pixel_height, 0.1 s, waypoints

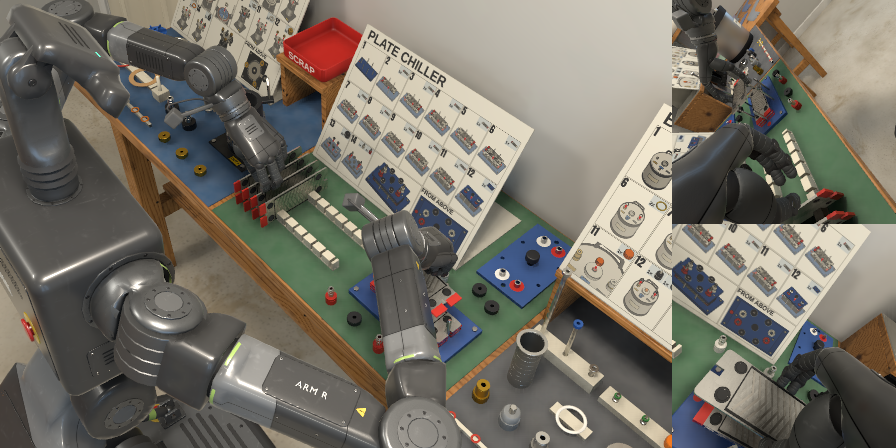R 136 992 778, -7 100 7, 75 1 66, 55, tips 16 11 124, 24 81 125, 7 80 125, -10 43 56, -22 42 51. L -136 974 979, 11 99 9, -66 0 75, 14, tips 15 -32 124, 24 -61 125, 6 -61 125, -10 -40 66, -22 -39 60. Base. Camera 1103, 0 75 67, 100 0 0

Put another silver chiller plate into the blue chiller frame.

R416276100496501495485t500511499i500495500m500494499r500500500l500500500 L261187109501497499500t500500500i500500500m500500500r500500500l500501499 B500501500
